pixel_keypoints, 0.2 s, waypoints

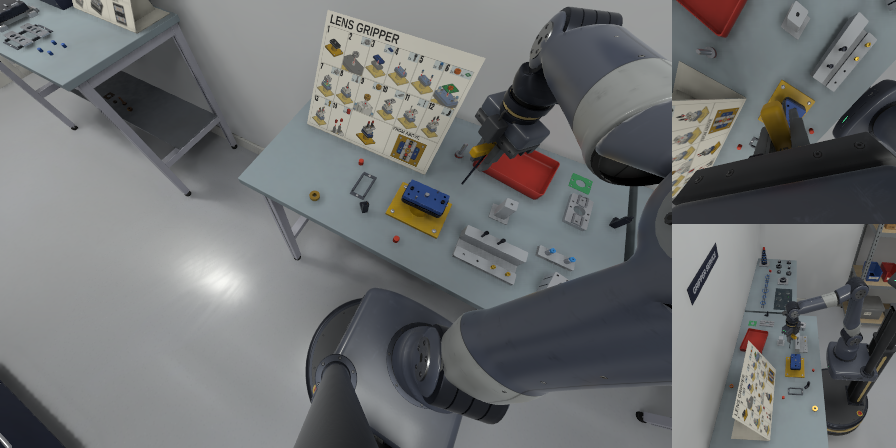R 304 -133 522, 0 44 90, 32 85 -41, 17. Base. Head 30 64. Camera 611, 0 -44 -90

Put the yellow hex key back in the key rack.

R696337500651402492660411509 B500500500 E499500
